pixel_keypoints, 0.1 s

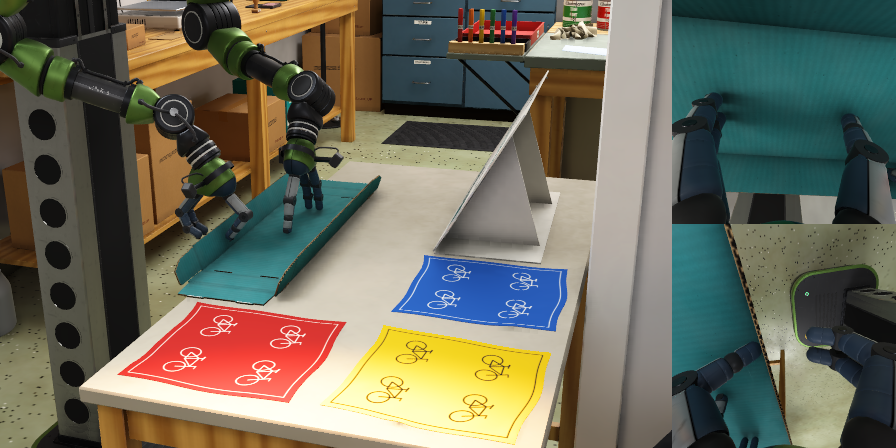R -224 26 1739, 1 94 33, -93 -11 35, 44, tips 0 -31 130, 12 30 131, -12 30 131. L -69 -21 1851, 1 94 34, -32 32 -89, 126, tips 0 75 146, 12 -74 147, -12 -74 147. Base. Camera 621, -1 -94 -34

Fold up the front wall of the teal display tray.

R373427501391523501364517500t500500500i500500500m500499500 L463396500t500500500i500501500m500500500 B500500500
